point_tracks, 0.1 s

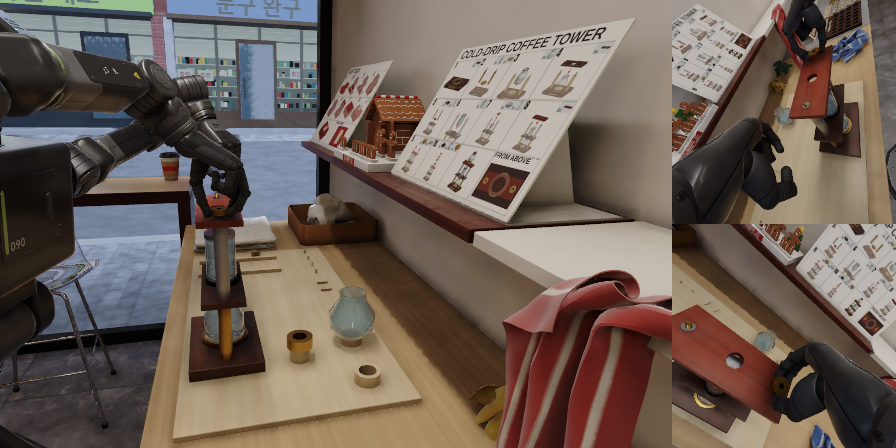R -202 -26 780, -3 96 28, 95 -6 31, 22, tips 14 26 124, 24 63 126, 6 63 125, -10 41 57, -21 41 52. L -273 -103 1037, -2 96 27, -81 -18 55, 11, tips 17 -28 107, 17 -65 108, 7 -43 74, -10 -40 66, -22 -39 59. Base. Camera 1281, 2 -96 -27
0: (216.0, 138.0, 0.747)
1: (206.6, 208.4, 0.774)
2: (231.4, 207.2, 0.787)
3: (0.014, 0.026, 0.124)
4: (0.024, 0.063, 0.126)
5: (0.006, 0.063, 0.125)
6: (-0.010, 0.041, 0.057)
7: (-0.021, 0.041, 0.052)
10: (214.2, 125.5, 1.004)
11: (212.5, 177.7, 1.045)
12: (221.5, 179.3, 1.028)
13: (0.017, -0.028, 0.107)
14: (0.017, -0.065, 0.108)
15: (0.007, -0.043, 0.074)
16: (-0.010, -0.040, 0.066)
17: (-0.022, -0.039, 0.059)
base: (0.000, 0.000, 0.000)

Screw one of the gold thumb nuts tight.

0: (215.4, 137.7, 0.749)
1: (211.8, 207.1, 0.784)
2: (226.3, 208.1, 0.779)
3: (0.018, 0.039, 0.121)
4: (0.023, 0.057, 0.123)
5: (0.006, 0.058, 0.123)
6: (-0.010, 0.042, 0.056)
10: (214.1, 125.4, 1.005)
11: (212.3, 177.6, 1.046)
12: (221.4, 179.2, 1.029)
13: (0.017, -0.028, 0.106)
17: (-0.021, -0.039, 0.059)
